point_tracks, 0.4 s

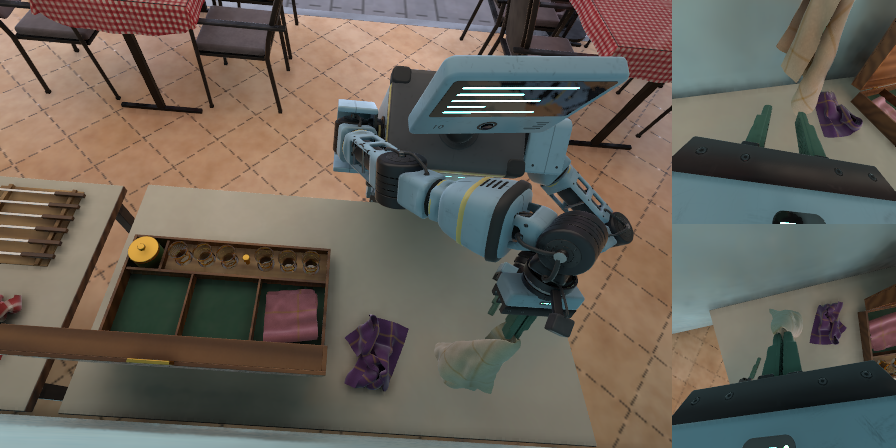R 306 185 612, -7 77 63, -100 -7 -3, 2. L 409 227 873, -53 85 -9, -84 -50 23, 34. Base. Camera 1022, 6 -50 -86
0: (541.8, 284.0, 0.536)
1: (517.3, 330.1, 0.612)
2: (504.9, 329.4, 0.611)
10: (523.2, 273.1, 0.884)
11: (489.7, 308.6, 0.879)
12: (510.3, 320.8, 0.867)
base: (0.000, 0.000, 0.000)

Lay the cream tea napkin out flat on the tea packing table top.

0: (538.1, 284.7, 0.534)
1: (516.2, 329.5, 0.612)
2: (505.2, 330.3, 0.610)
10: (527.5, 275.4, 0.879)
11: (492.1, 309.4, 0.876)
12: (512.4, 322.5, 0.863)
